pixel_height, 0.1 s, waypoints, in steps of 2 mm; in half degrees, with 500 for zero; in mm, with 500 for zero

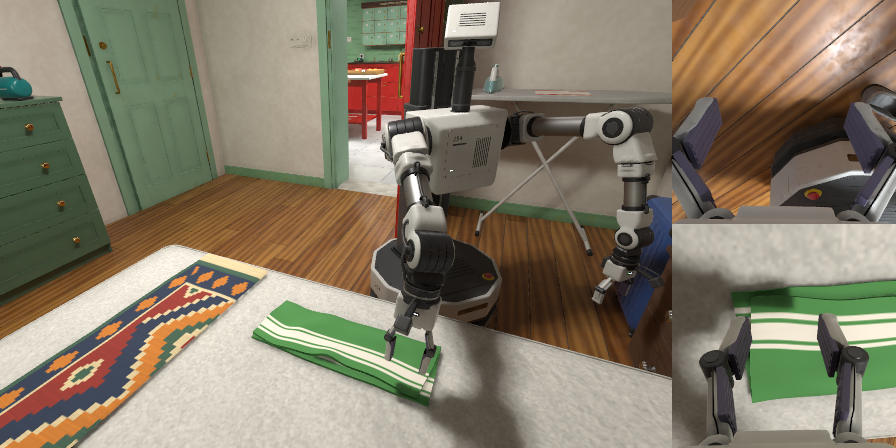R 119 527 474, -15 97 -18, -89 -6 46, 55. L 836 716 865, 0 100 0, -94 0 -33, 96. Camera 1122, -1 45 89, 100 3 0

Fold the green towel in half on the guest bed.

R411360297498503500500 L608297204500500500500
